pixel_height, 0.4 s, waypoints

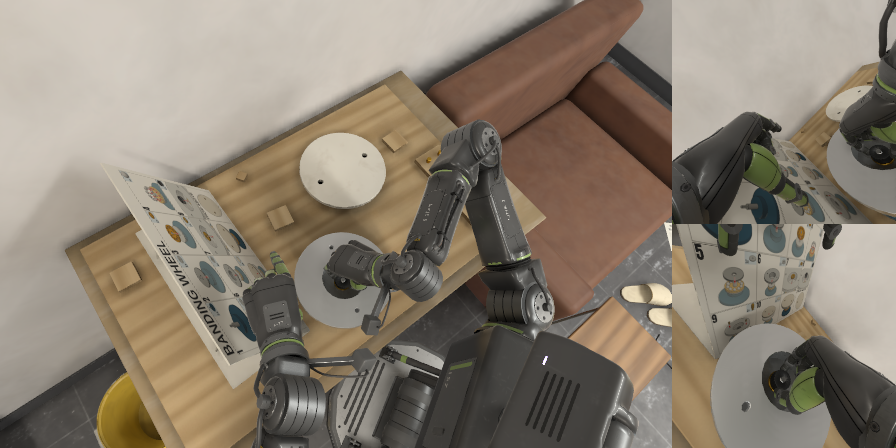R 76 794 227, -1 100 0, -84 -1 54, 13, tips 11 27 123, 15 67 125, 6 45 62, -11 42 56, -22 42 51. L -41 666 173, -10 90 42, 23 43 -87, 71, tips 15 12 123, 15 -104 124, 6 -43 74, -10 -40 67, -21 -39 60. Base. Camera 904, 7 91 41, 100 -8 0

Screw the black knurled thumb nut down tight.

R342279110500486500487t510525491i504475491m500500500r500500500l501499500 L281288238500500500499t501500500i500498500m500500500r500500500l500500500 B500500500
